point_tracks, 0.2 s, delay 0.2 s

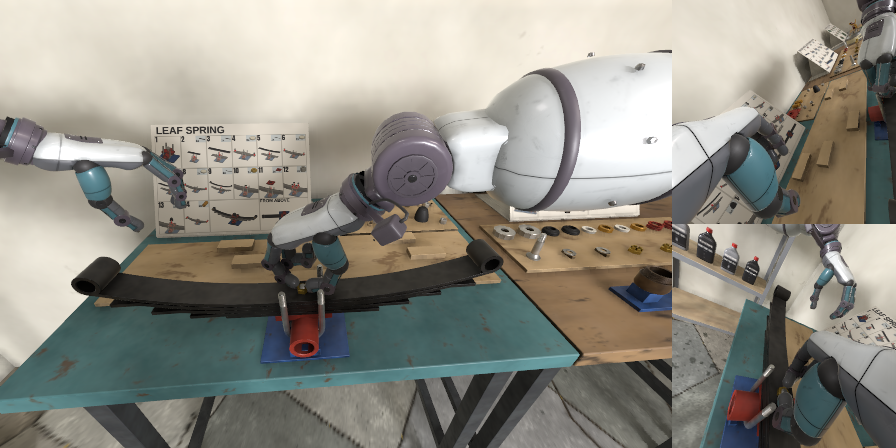R -52 100 415, -7 85 53, -95 -21 22, 2, tips 25 42 133, 27 73 136, 9 56 78. L -335 -26 483, 19 73 65, -69 57 -45, 57, tips 21 -19 153, 30 -97 155, 6 -96 155. Base. Head -4 31. Camera 396, 0 -86 -52
0: (302.8, 221.6, 0.351)
1: (308.9, 287.2, 0.412)
2: (296.0, 283.5, 0.417)
3: (0.025, 0.042, 0.133)
4: (0.027, 0.073, 0.136)
5: (0.009, 0.056, 0.078)
10: (106.0, 149.9, 0.404)
11: (134.0, 220.8, 0.465)
12: (175.2, 198.1, 0.500)
13: (0.021, -0.019, 0.153)
14: (0.030, -0.097, 0.155)
15: (0.006, -0.096, 0.155)
base: (0.000, 0.000, 0.000)
head: (-0.070, 0.542)

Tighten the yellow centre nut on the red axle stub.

0: (302.4, 222.9, 0.350)
1: (309.2, 288.7, 0.411)
2: (294.9, 284.6, 0.416)
3: (0.025, 0.041, 0.133)
4: (0.027, 0.076, 0.136)
10: (105.6, 149.8, 0.403)
11: (133.8, 220.7, 0.465)
12: (174.9, 198.0, 0.499)
